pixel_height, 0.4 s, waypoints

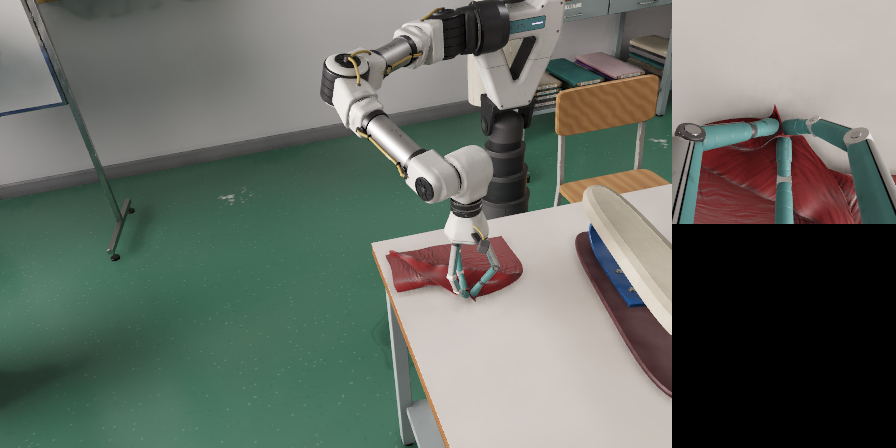R 181 774 902, 1 100 0, -95 1 32, 5, tips 0 -12 198, 5 0 200, -9 5 199. Base. Camera 787, -7 53 84, 99 13 0

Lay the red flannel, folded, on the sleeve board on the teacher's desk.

R466269050499486502498t500510497i483492492m514491494 B500500500
